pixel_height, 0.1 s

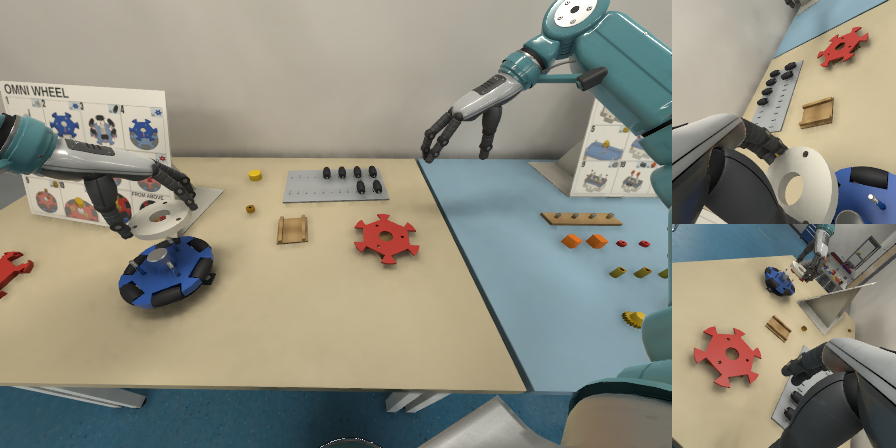R 244 216 423, 0 100 0, -100 0 -5, 96, tips 15 -10 124, 24 104 125, 6 104 126. L -294 248 274, 0 100 1, -68 1 -73, 81, tips 15 0 125, 24 -97 126, 6 -96 125. Base. Head -23 44. Camera 383, 0 70 72, 100 0 0

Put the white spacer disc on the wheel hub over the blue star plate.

R456153167500500500499t500500500i500500500m500500500 L149233118499528500485t501483501i500507501m500508500 E501500
